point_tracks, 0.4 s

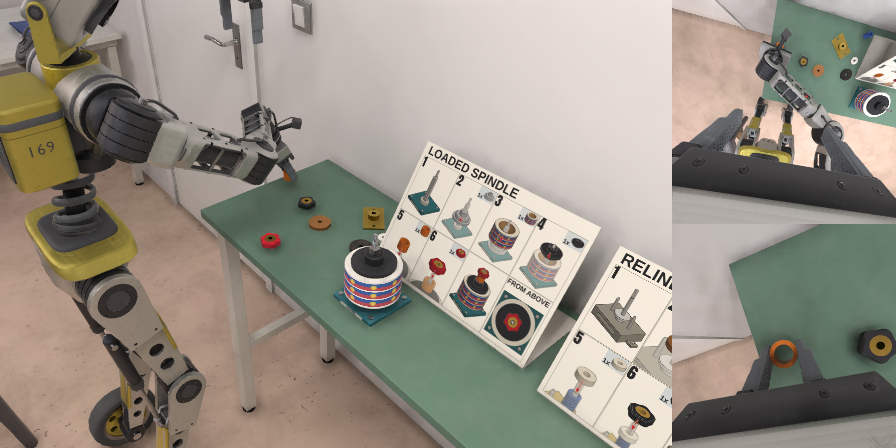R -128 -141 1665, 35 60 71, 53 50 -69, 33. L -203 -419 1307, 0 81 58, 63 45 -63, 110. Base. Camera 893, 0 -81 -58
0: (269.7, 141.3, 1.579)
1: (284.1, 167.6, 1.683)
2: (293.1, 176.1, 1.647)
10: (236.1, -29.3, 1.237)
11: (257.8, 37.1, 1.266)
12: (225.6, 22.0, 1.348)
base: (0.000, 0.000, 0.000)

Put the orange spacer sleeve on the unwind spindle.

0: (269.1, 131.2, 1.562)
1: (284.5, 159.3, 1.662)
2: (291.9, 166.1, 1.633)
10: (236.0, -29.3, 1.237)
11: (257.7, 37.1, 1.266)
12: (225.6, 22.0, 1.348)
